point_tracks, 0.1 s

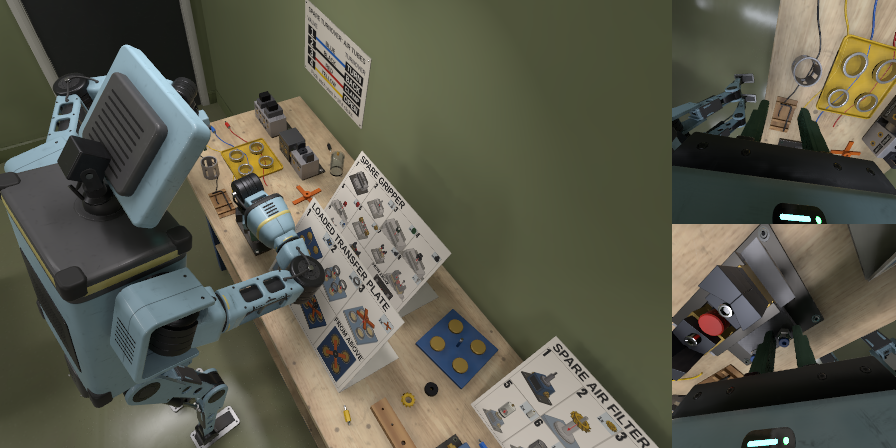R -257 28 1391, -6 61 79, 13 79 -60, 25. L -449 -241 1421, -6 61 79, 86 -37 35, 41. Base. Camera 1170, 6 -61 -79
0: (249.7, 207.7, 1.296)
1: (253.1, 226.4, 1.404)
2: (253.4, 237.8, 1.377)
10: (187.3, 117.8, 1.327)
11: (204.2, 144.8, 1.432)
12: (185.6, 150.7, 1.410)
base: (0.000, 0.000, 0.000)

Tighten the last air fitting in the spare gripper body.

0: (249.8, 207.5, 1.295)
1: (249.6, 227.1, 1.400)
2: (256.9, 236.6, 1.380)
10: (187.1, 117.7, 1.327)
11: (204.1, 144.7, 1.432)
12: (185.5, 150.7, 1.410)
